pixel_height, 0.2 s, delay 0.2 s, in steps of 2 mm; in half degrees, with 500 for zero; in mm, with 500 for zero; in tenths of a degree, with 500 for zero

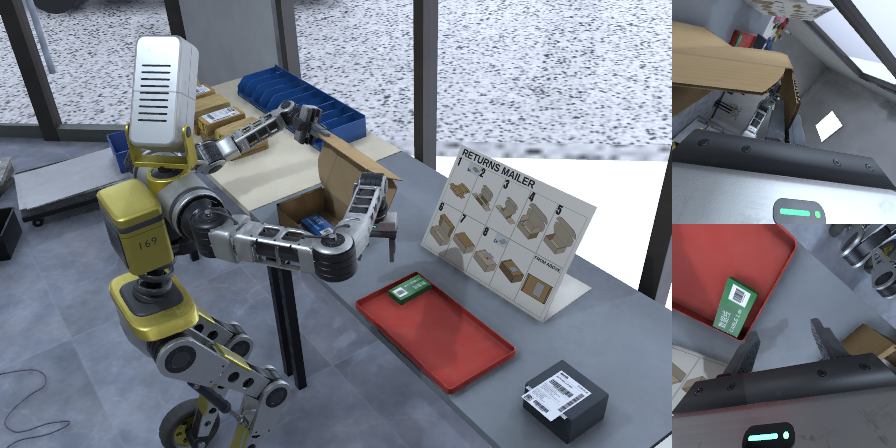R 26 1051 1380, 0 100 0, -98 0 17, 72. L -97 913 1787, 55 0 -84, 32 -92 22, 2. Base. Camera 1948, -4 57 82, 100 7 0

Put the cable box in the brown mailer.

R388262444500536500496 L324135517500500500498 B500500500
